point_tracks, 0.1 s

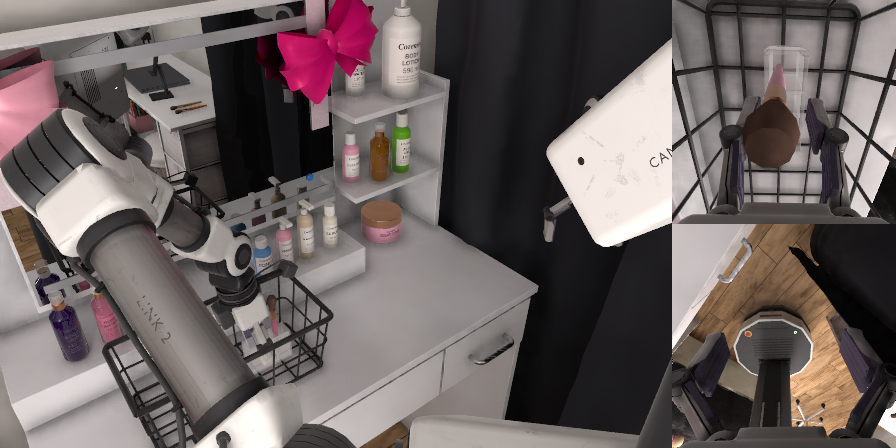R 414 28 947, 3 84 54, 99 6 -15, 96. L -132 211 968, 16 78 61, 58 42 -70, 42. Camera 743, -3 -84 -54
0: (596.0, 176.3, 0.883)
1: (544.4, 237.1, 0.956)
2: (616.8, 241.9, 0.938)
10: (240.1, 296.8, 0.895)
11: (267.6, 355.8, 0.947)
12: (250.2, 335.2, 0.990)

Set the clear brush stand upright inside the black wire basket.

0: (595.9, 176.3, 0.882)
1: (544.3, 237.0, 0.956)
2: (616.6, 241.8, 0.938)
10: (240.1, 297.0, 0.895)
11: (268.2, 356.8, 0.945)
12: (249.5, 334.5, 0.992)
